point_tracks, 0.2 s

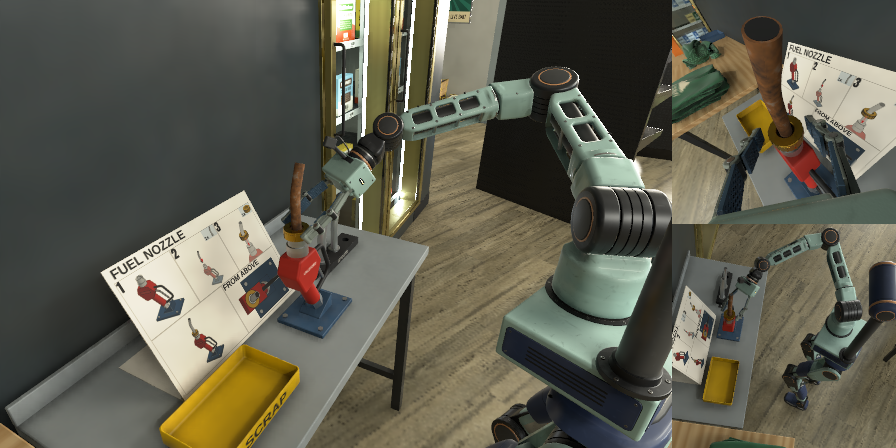R -76 3 920, -68 73 -11, -56 -40 73, 73. Camera 720, 0 -88 -47
0: (337.5, 183.7, 0.934)
1: (310.6, 233.5, 0.887)
2: (288.9, 215.8, 0.954)

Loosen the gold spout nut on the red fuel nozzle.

0: (343.2, 189.3, 0.908)
1: (303.5, 235.2, 0.878)
2: (294.3, 214.9, 0.956)
